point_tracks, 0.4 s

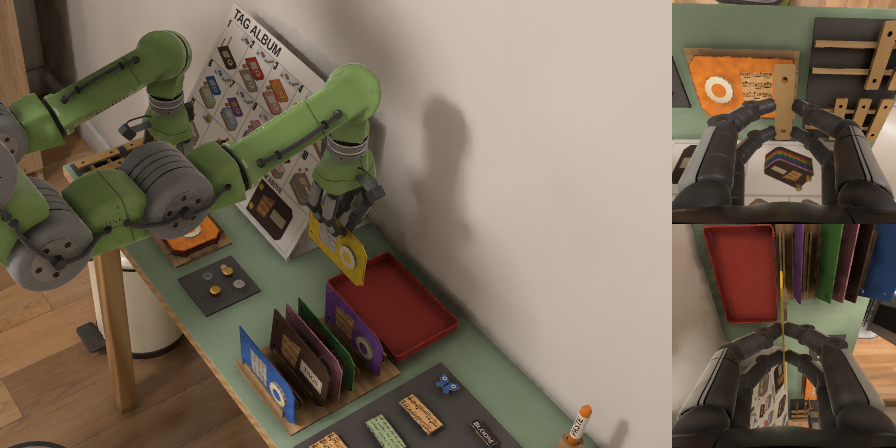R 4 -3 1502, -8 72 69, -81 36 -47, 0, tips 19 -7 146, 18 6 146, -18 6 146, -18 -7 146. L -303 -97 1735, -8 72 69, -58 -60 55, 15, tips 18 15 146, 18 -16 146, -18 -16 146, -18 15 146. Base. Camera 1239, 8 -71 -70
0: (343.9, 163.2, 1.418)
1: (342.5, 218.6, 1.506)
2: (332.3, 223.2, 1.497)
3: (0.019, -0.007, 0.146)
4: (0.018, 0.006, 0.146)
5: (-0.018, 0.006, 0.146)
6: (-0.018, -0.007, 0.146)
10: (166.4, 117.5, 1.652)
11: (164.6, 164.4, 1.745)
12: (173.8, 175.1, 1.726)
13: (0.018, 0.015, 0.146)
14: (0.018, -0.016, 0.146)
15: (-0.018, -0.016, 0.146)
16: (-0.018, 0.015, 0.146)
base: (0.000, 0.000, 0.000)

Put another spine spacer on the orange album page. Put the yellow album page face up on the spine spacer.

0: (344.1, 163.2, 1.418)
1: (342.6, 218.6, 1.506)
2: (332.4, 223.2, 1.497)
3: (0.019, 0.006, 0.140)
4: (0.018, -0.013, 0.136)
5: (-0.018, -0.012, 0.137)
6: (-0.018, 0.011, 0.137)
10: (166.1, 121.7, 1.658)
11: (166.1, 170.6, 1.747)
12: (171.4, 176.8, 1.736)
13: (0.018, 0.003, 0.141)
14: (0.018, 0.002, 0.139)
15: (-0.018, 0.002, 0.139)
16: (-0.018, -0.003, 0.138)
